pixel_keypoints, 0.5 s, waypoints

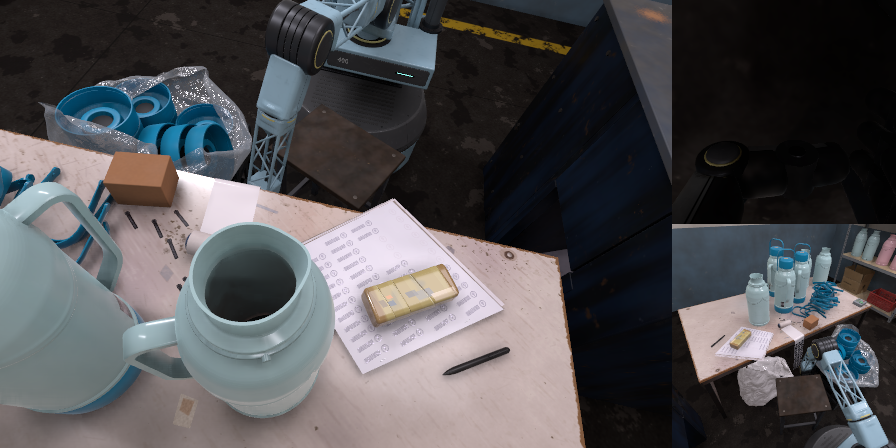R -248 69 1295, -11 44 89, -38 -84 37, 20, tips 0 30 138, 30 73 178, 0 73 178, -30 73 178. Camera 1237, 12 -51 -85

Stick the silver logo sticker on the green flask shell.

R426514553427529559426517552t500501499i500500500m500500500r500500500
